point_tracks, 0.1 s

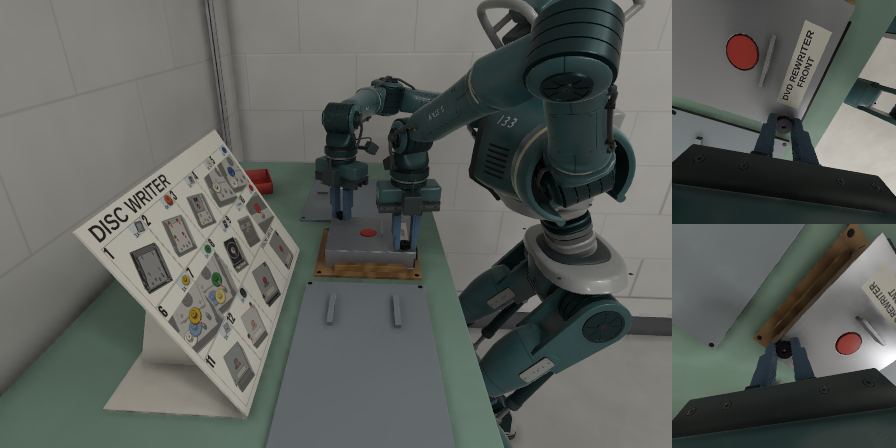R 13 -26 929, 2 90 45, 77 28 -58, 20. L 133 34 804, 2 89 45, 100 -3 3, 21. Base. Camera 448, -1 -89 -45
0: (340.2, 159.9, 0.876)
1: (333.8, 209.2, 0.941)
2: (347.8, 213.9, 0.917)
10: (407.5, 182.7, 0.750)
11: (414.1, 240.4, 0.805)
12: (393.1, 241.1, 0.804)
base: (0.000, 0.000, 0.000)

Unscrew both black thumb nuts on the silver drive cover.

0: (339.8, 159.5, 0.875)
1: (331.6, 208.3, 0.943)
2: (348.5, 214.5, 0.913)
10: (407.4, 182.7, 0.750)
11: (418.3, 240.6, 0.804)
12: (389.5, 241.2, 0.804)
